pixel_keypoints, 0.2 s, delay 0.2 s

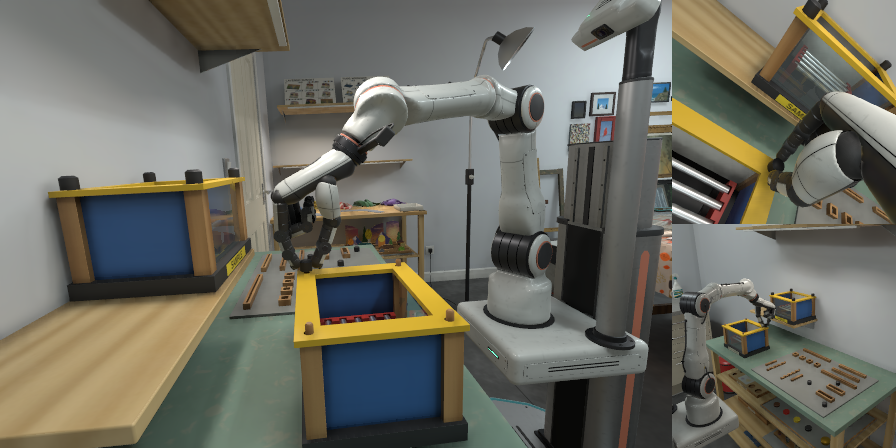R -54 60 590, 1 98 18, -100 2 -8, 6, tips 22 47 176, 22 85 178, 9 64 89, -15 61 80, -31 59 72. Base. Camera 342, -5 -98 -18

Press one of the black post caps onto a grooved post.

R467452501475553501464552501t501514496i502487496m500500501r500500500l501500500 B500500500
